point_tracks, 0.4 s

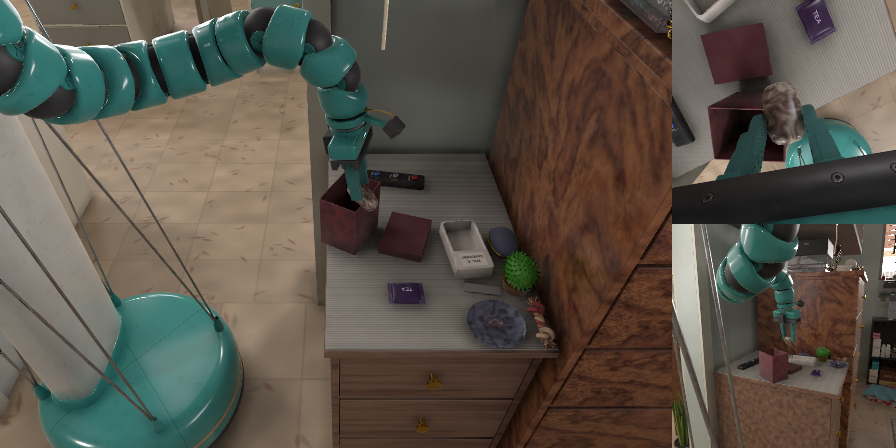R 43 -69 890, 17 75 64, -27 66 -70, 37. Camera 1406, -1 -73 -69
0: (348.1, 127.4, 0.814)
1: (362.0, 175.7, 0.910)
2: (354.7, 194.7, 0.870)

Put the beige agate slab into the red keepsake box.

0: (347.8, 108.8, 0.858)
1: (351.3, 156.5, 0.959)
2: (343.7, 172.5, 0.921)
